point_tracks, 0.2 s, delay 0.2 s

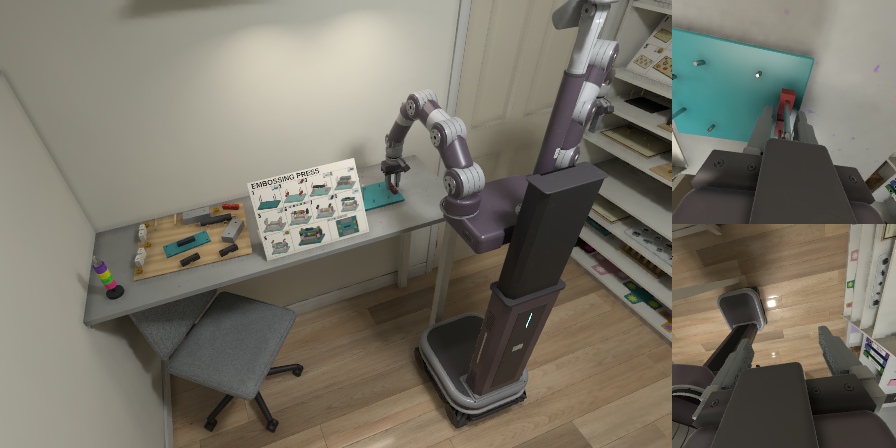R 979 -367 1620, 5 76 65, 94 -25 22, 94. L 250 -174 1807, 5 76 65, 94 -25 22, 32. Base. Camera 1094, -5 -76 -65
0: (591.7, 102.1, 1.543)
1: (569.4, 133.8, 1.608)
2: (592.5, 128.0, 1.633)
10: (392.5, 160.6, 1.729)
11: (396.7, 182.5, 1.812)
12: (386.0, 185.2, 1.801)
base: (0.000, 0.000, 0.000)

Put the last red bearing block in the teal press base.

10: (392.8, 154.3, 1.709)
11: (397.1, 176.7, 1.792)
12: (386.3, 179.4, 1.781)
